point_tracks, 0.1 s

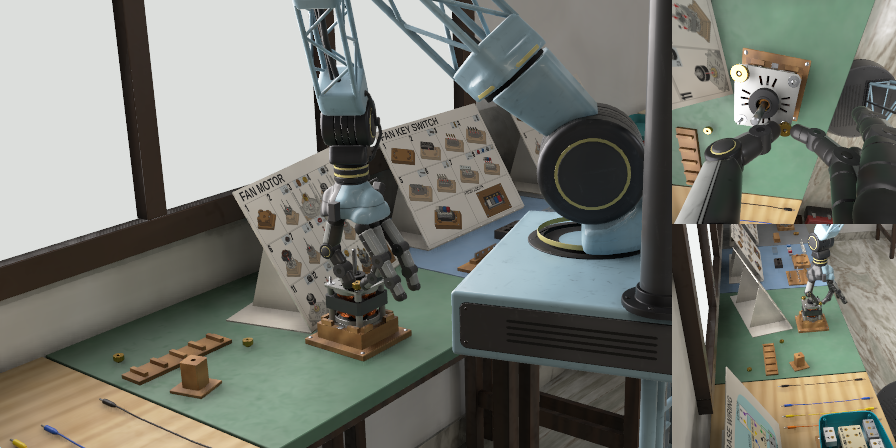R 36 94 1737, 5 96 29, 83 12 -55, 12, tips 0 -17 176, 30 97 175, 0 18 176, -30 105 172. Base. Camera 1524, -6 -96 -29
0: (352.4, 210.8, 1.702)
1: (348.1, 275.2, 1.745)
2: (363.2, 277.9, 1.728)
3: (0.000, -0.017, 0.176)
4: (0.030, 0.097, 0.175)
5: (0.000, 0.018, 0.176)
6: (-0.030, 0.105, 0.172)
base: (0.000, 0.000, 0.000)

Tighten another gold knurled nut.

0: (353.8, 212.1, 1.703)
1: (348.5, 276.3, 1.748)
2: (365.6, 279.4, 1.728)
3: (0.000, -0.019, 0.176)
4: (0.030, 0.105, 0.172)
5: (0.000, 0.021, 0.177)
6: (-0.030, 0.110, 0.169)
